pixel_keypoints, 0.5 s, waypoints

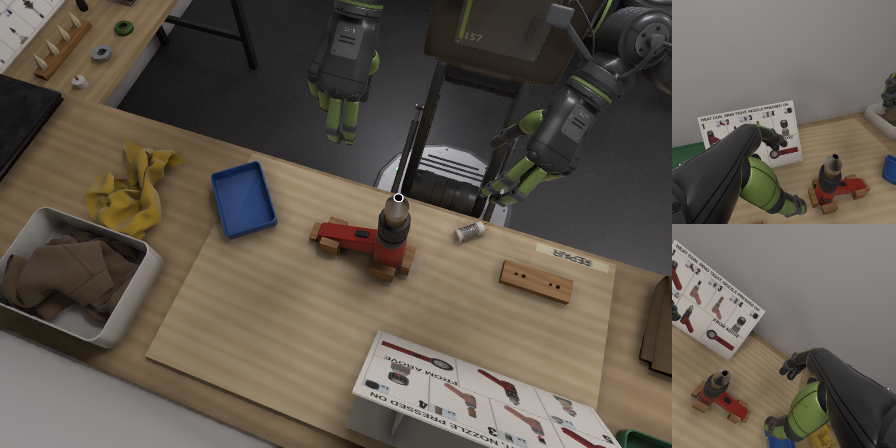R 26 -156 661, 4 42 91, -36 85 -38, 62, tips 15 9 124, 24 85 126, 6 86 125, -10 40 66, -21 39 59. L 233 -85 671, -47 29 83, 25 -86 44, 78, tips 15 -2 126, 24 -94 126, 6 -97 126, -10 -40 65, -21 -39 58. Camera 962, -4 -42 -91

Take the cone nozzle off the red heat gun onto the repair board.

R576359572575396561558465560t500498500i500501500m501500500r500500500l500500501 L684477776611448680611531688t500507499i500496499m501498500r500500502l501500501
